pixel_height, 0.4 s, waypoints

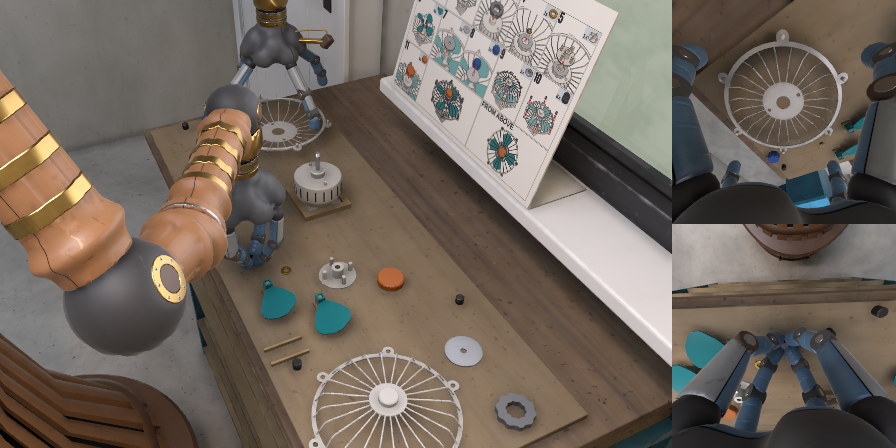R -146 788 830, 0 100 0, 37 0 93, 9, tips 0 -14 180, 16 -1 180, 1 15 180, -13 0 180. L -126 730 1241, -1 100 0, 65 1 -76, 195, tips 0 127 168, 126 0 168, 0 -126 168, -126 0 168. Base. Camera 819, 0 65 76, 100 0 0

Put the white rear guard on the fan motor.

R249254030499500500501t500499500i501500500m500501500r499500500 L276112060500501499500t500500500i500500500m500500500r500500500 B500500500
